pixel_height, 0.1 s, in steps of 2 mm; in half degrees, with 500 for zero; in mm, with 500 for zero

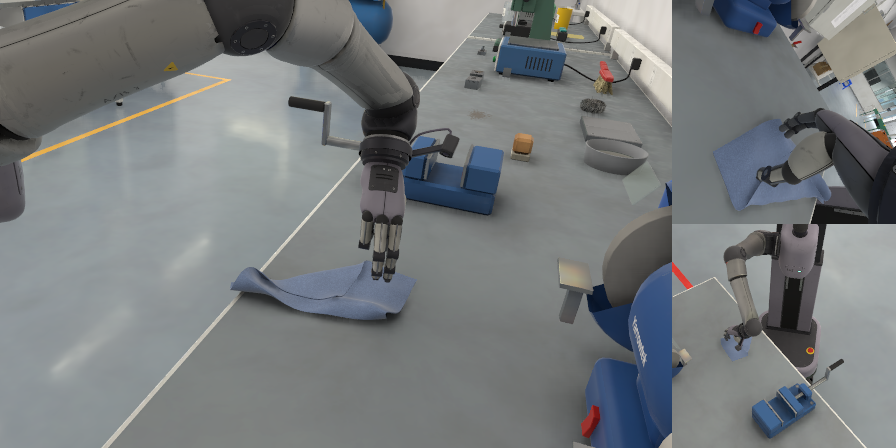R 87 346 602, 0 100 1, -10 1 -100, 56, tips 12 5 105, 19 74 105, 5 74 105, -8 34 55. Camera 1197, 4 45 89, 100 -8 0

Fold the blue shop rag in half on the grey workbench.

R386255425500517500501t500500500i500500500m500501500r500500500
